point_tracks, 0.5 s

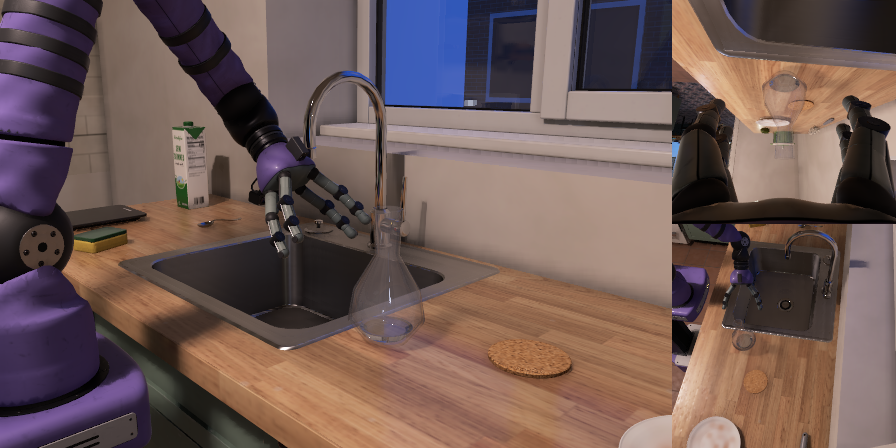R -16 12 859, 53 80 -28, 64 -16 75, 126, tips 18 -74 147, 18 74 147, -18 74 147, -18 -74 147. Camera 1250, 0 -97 -23
0: (281.1, 166.3, 0.893)
1: (287.9, 240.6, 0.804)
2: (355.4, 222.8, 0.913)
3: (0.018, -0.074, 0.147)
4: (0.018, 0.074, 0.147)
5: (-0.018, 0.074, 0.147)
6: (-0.018, -0.074, 0.147)

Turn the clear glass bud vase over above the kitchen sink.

0: (280.0, 167.4, 0.894)
1: (287.1, 242.1, 0.806)
2: (355.1, 222.7, 0.914)
